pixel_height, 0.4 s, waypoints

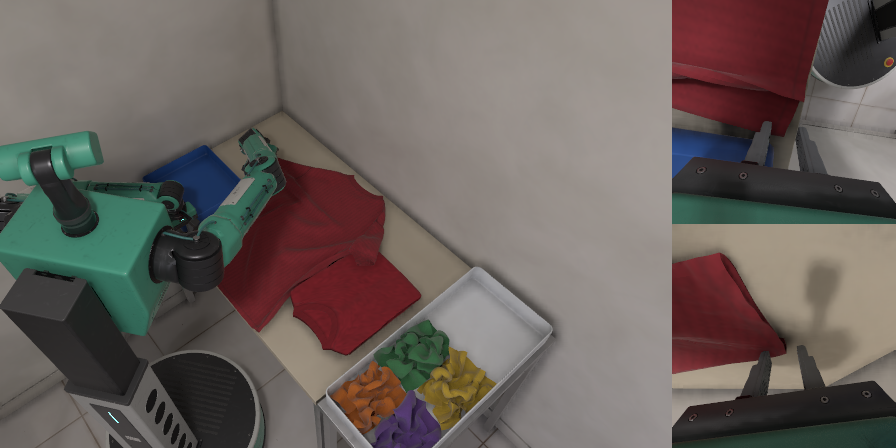R -257 1514 1509, 18 85 50, -94 0 35, 34. L -518 1515 1131, 0 100 -1, -76 0 -64, 32. Base. Camera 1543, 0 79 61, 100 0 0

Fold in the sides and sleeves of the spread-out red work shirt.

R270157022 L186236020 B500500500
